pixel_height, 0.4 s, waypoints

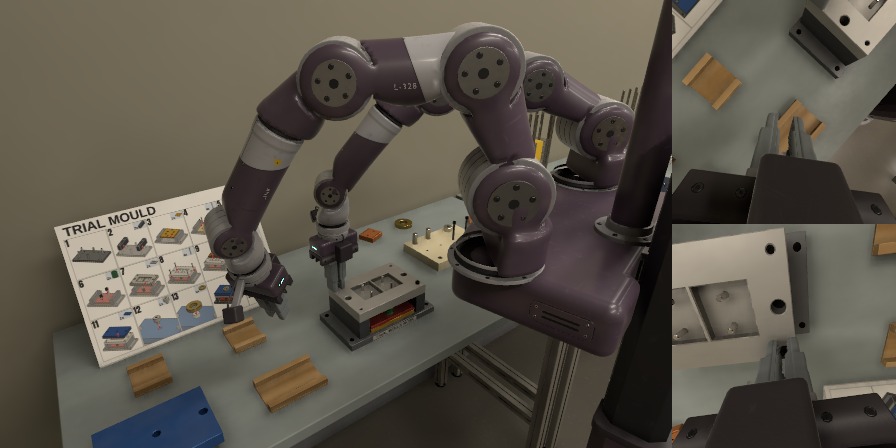R -26 550 821, 0 100 0, -80 0 -60, 9. L -131 495 664, 18 91 37, 90 0 -44, 14. Base. Camera 644, -2 44 90, 100 5 0

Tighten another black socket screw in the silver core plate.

R335282094500591500491 L277308148 B500500500
